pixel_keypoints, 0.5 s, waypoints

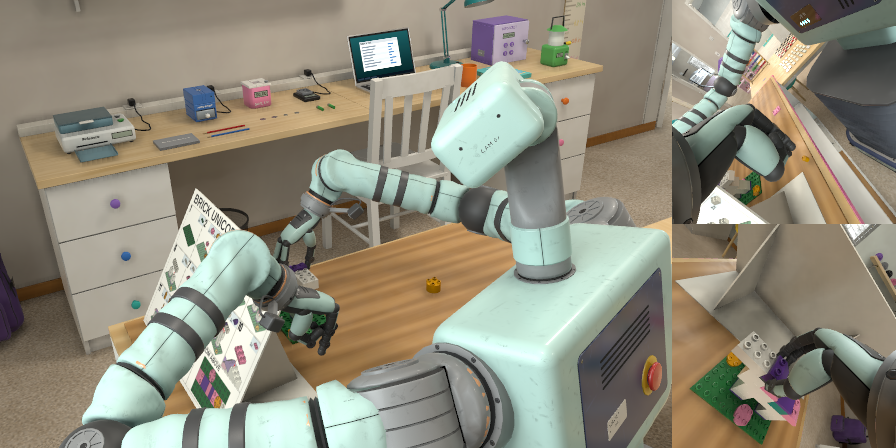R -75 85 1309, 2 89 46, -87 24 -43, 28, tips 13 19 105, 21 60 106, 5 60 105. L -23 178 956, 7 89 46, -84 30 -46, 0, tips 18 -37 67, 15 -40 105, 5 -37 63. Base. Camera 797, -4 -89 -45

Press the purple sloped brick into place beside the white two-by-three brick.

R458484501469562499454569504t501507499i500497500m501496499 L477577500t501500500i500500501m500500500 B500500500
